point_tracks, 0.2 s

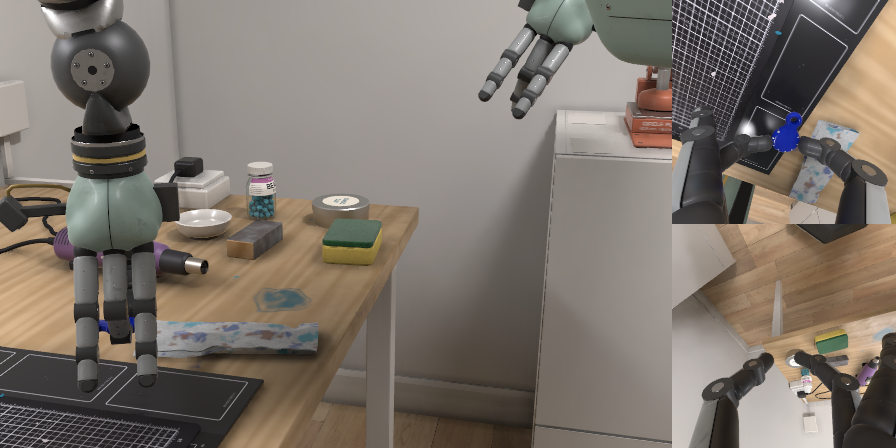R 244 -162 1054, -32 83 47, -50 27 -82, 23, tips 0 -21 145, 23 102 129, 0 19 147, -23 103 129. L -186 94 727, 1 95 31, -16 -30 94, 25, tips 0 24 129, 23 -85 142, 0 -19 130, -23 -88 141. Camera 366, -1 -95 -31
0: (565.9, 8.8, 0.998)
1: (529.2, 94.6, 1.072)
2: (519.0, 99.5, 1.036)
3: (0.000, -0.021, 0.145)
4: (0.023, 0.102, 0.129)
5: (0.000, 0.019, 0.147)
6: (-0.023, 0.103, 0.129)
10: (113.0, 199.1, 0.690)
11: (127.4, 318.3, 0.749)
12: (123.2, 339.9, 0.706)
13: (0.000, 0.024, 0.129)
14: (0.023, -0.085, 0.142)
15: (0.000, -0.019, 0.130)
16: (-0.023, -0.088, 0.141)

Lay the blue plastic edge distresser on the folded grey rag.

0: (566.2, 8.8, 0.998)
1: (529.1, 94.6, 1.071)
2: (519.1, 99.5, 1.036)
6: (-0.023, 0.102, 0.129)
10: (126.9, 193.9, 0.706)
11: (139.4, 314.2, 0.757)
12: (137.5, 328.2, 0.728)
13: (0.000, 0.020, 0.128)
14: (0.023, -0.088, 0.140)
15: (0.000, -0.014, 0.128)
16: (-0.023, -0.089, 0.140)
